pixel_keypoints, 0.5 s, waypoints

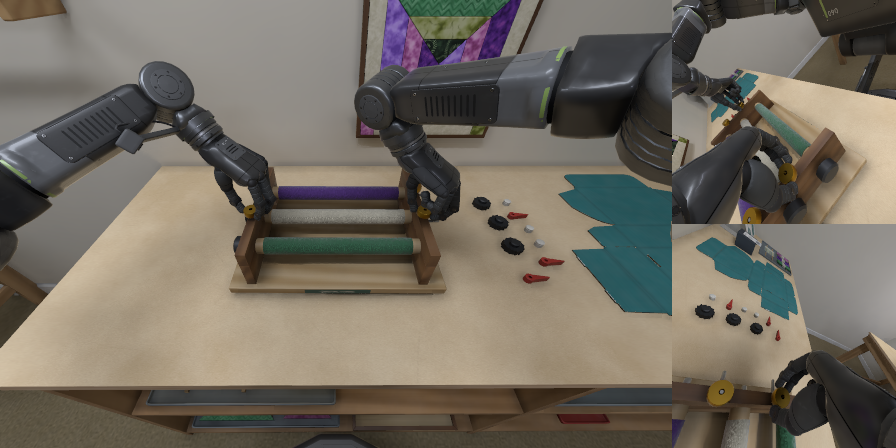R 174 -28 495, 0 71 70, 91 29 -29, 24, tips 16 27 125, 24 65 125, 6 66 125, -10 41 66, -22 39 60. L -166 -28 495, 0 71 70, -95 -22 22, 24, tips 15 -27 125, 24 -65 125, 7 -65 126, -10 -40 66, -21 -39 59. Base. Head 0 36. Camera 462, 0 -71 -70

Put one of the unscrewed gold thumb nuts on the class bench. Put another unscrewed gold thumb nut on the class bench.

R606394499582476489594477510t502528490i498486495m499486494r500500495l501501495 L398394501408477491421476510t503472490i498515496m499515494r500500495l501500496 B500500500
